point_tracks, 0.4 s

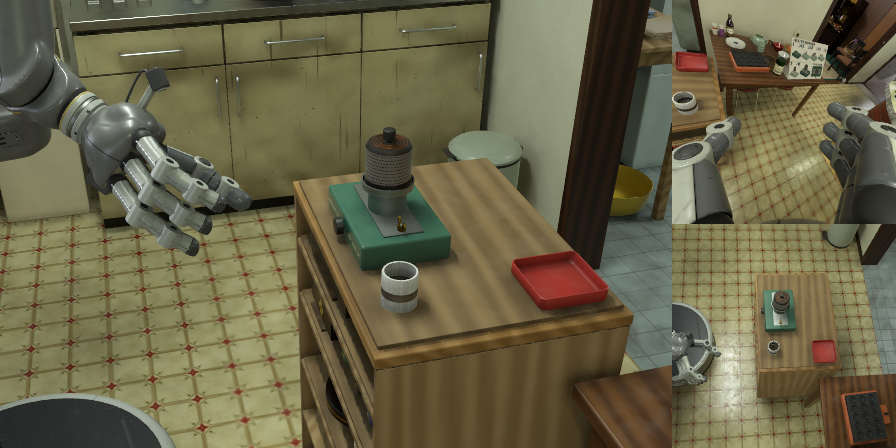R -143 -20 992, 83 56 -5, -20 21 -96, 114, tips 0 -71 177, 30 66 178, 0 66 178, -30 66 178. Camera 803, 0 -86 -51
0: (131.5, 149.9, 0.998)
1: (232.0, 196.2, 1.056)
2: (193.4, 218.0, 0.928)
3: (0.000, -0.071, 0.177)
4: (0.030, 0.066, 0.178)
5: (0.000, 0.066, 0.178)
6: (-0.030, 0.066, 0.178)

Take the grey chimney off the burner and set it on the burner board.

0: (183.8, 123.6, 1.063)
1: (273.1, 165.8, 1.130)
2: (251.0, 188.5, 1.006)
3: (0.000, -0.068, 0.176)
4: (0.030, 0.065, 0.179)
5: (0.000, 0.065, 0.179)
6: (-0.030, 0.065, 0.179)
